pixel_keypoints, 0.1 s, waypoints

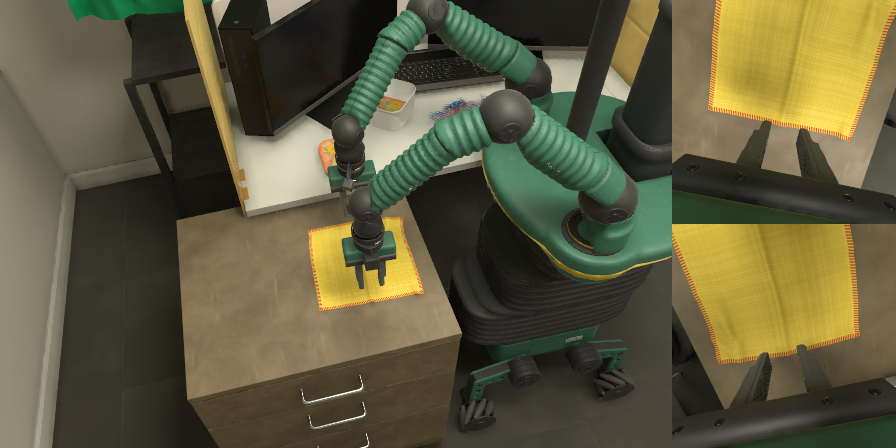R 49 -38 1510, 8 64 76, -99 16 -3, 36. L 82 130 1366, 8 65 76, 99 -16 3, 36. Base. Camera 1176, -8 -64 -76

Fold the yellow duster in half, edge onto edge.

R515436511529482510507487510 L532542513547586512520592512 B500500500
